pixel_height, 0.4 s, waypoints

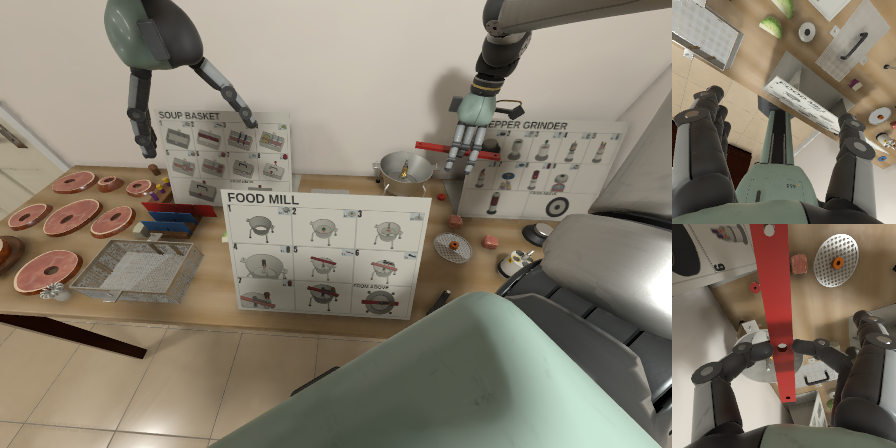R 327 343 541, -2 100 -5, -29 -5 -95, 19, tips 0 -21 129, 23 82 143, 0 16 131, -23 83 143. L -211 173 337, 0 100 0, 89 0 45, 126, tips 0 76 145, 23 -74 147, 0 -74 147, -23 -74 147. Base. Camera 568, 0 77 64, 100 0 0

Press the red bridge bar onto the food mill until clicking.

R422142218501480501485t500503499i500500500m500495498r500501500 L200128395 B500500500
